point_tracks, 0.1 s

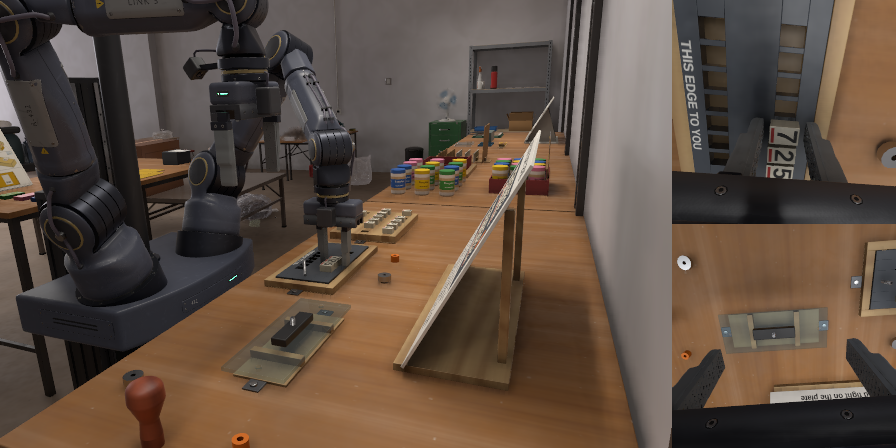R -120 -78 712, 4 96 26, 37 -26 89, 110. L -2 70 1014, 4 96 26, 92 7 -38, 36. Base. Camera 361, -4 -96 -26
0: (244.4, 81.7, 0.681)
1: (225.9, 176.6, 0.654)
2: (273.3, 162.1, 0.770)
10: (331.8, 199.6, 0.982)
11: (346.8, 258.4, 1.003)
12: (321.5, 255.8, 1.024)
base: (0.000, 0.000, 0.000)

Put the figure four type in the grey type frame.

0: (244.3, 81.8, 0.681)
1: (225.8, 176.7, 0.654)
2: (273.3, 162.2, 0.770)
10: (331.8, 196.2, 0.981)
11: (346.9, 255.2, 1.002)
12: (321.6, 252.7, 1.023)
